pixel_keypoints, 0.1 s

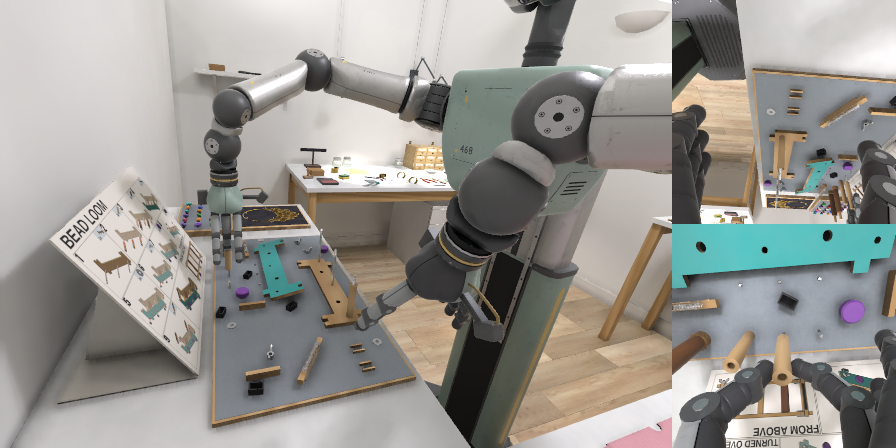R -263 45 774, -9 93 37, 32 38 -87, 11, tips 0 -16 144, 23 82 143, 0 12 146, -23 85 142. L 110 133 472, -21 69 69, -94 4 -33, 126, tips 0 76 145, 23 -74 147, 0 -74 147, -23 -74 147. Camera 456, 9 -93 -37

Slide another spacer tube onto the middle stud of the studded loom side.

R392438486394509481394513493t500506498i500496502m500490496r500498501 L610560500
